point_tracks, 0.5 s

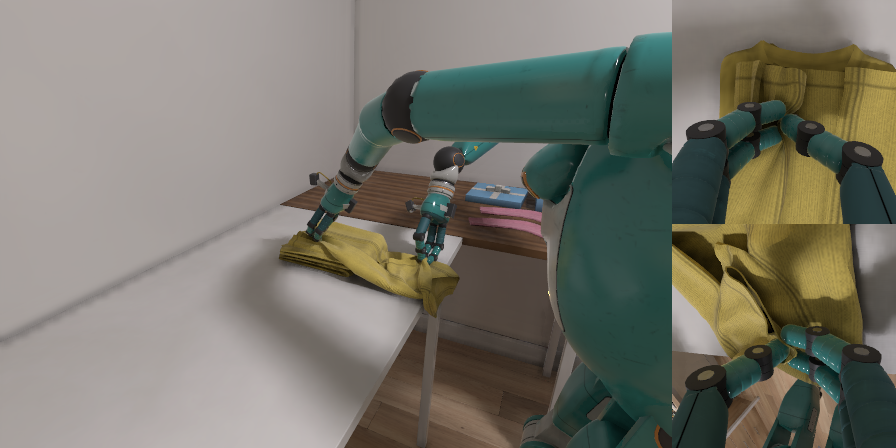R 198 76 923, -29 95 -12, 61 28 74, 0, tips 0 -4 142, 12 6 145, -12 9 146. L -44 23 972, -44 72 54, 47 -33 82, 0, tips 0 6 143, 12 -7 146, -12 -8 145. Base. Camera 1229, -1 -93 -37
0: (435.3, 206.5, 0.937)
1: (419.6, 255.1, 0.915)
2: (423.6, 257.1, 0.930)
3: (0.000, -0.004, 0.142)
4: (0.012, 0.006, 0.145)
5: (-0.012, 0.009, 0.146)
10: (338.7, 194.7, 0.907)
11: (318.8, 230.9, 0.980)
12: (314.6, 233.8, 0.964)
13: (0.000, 0.006, 0.143)
14: (0.012, -0.007, 0.146)
15: (-0.012, -0.008, 0.145)
base: (0.000, 0.000, 0.000)

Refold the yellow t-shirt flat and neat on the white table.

0: (436.0, 204.7, 0.937)
1: (418.5, 252.3, 0.908)
2: (426.1, 256.1, 0.937)
3: (0.000, -0.019, 0.145)
4: (0.012, 0.017, 0.147)
5: (-0.012, 0.017, 0.146)
10: (339.5, 193.1, 0.911)
11: (321.4, 228.1, 0.991)
12: (313.5, 233.5, 0.960)
13: (0.000, 0.018, 0.146)
14: (0.012, -0.018, 0.146)
15: (-0.012, -0.017, 0.146)
